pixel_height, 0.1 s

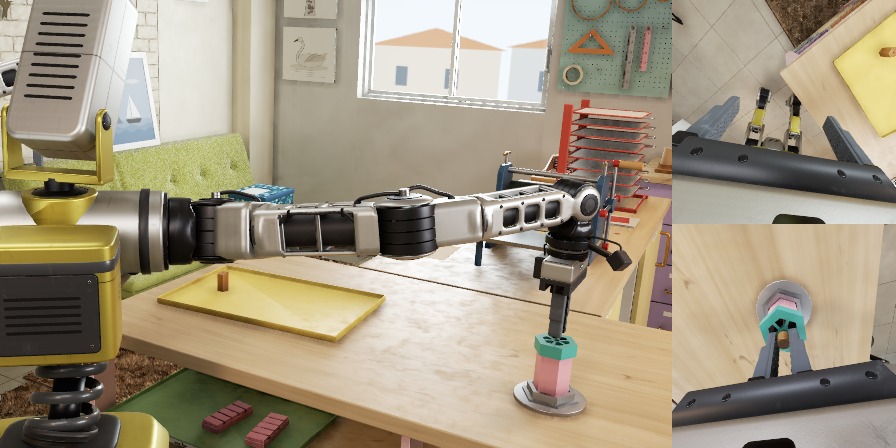R 373 440 1109, 0 100 1, -51 1 -86, 15. L -489 273 1390, 0 100 0, 98 0 19, 110. Base. Camera 569, 1 25 97, 100 -4 0

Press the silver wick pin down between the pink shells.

R556328126500500500485 L073171296
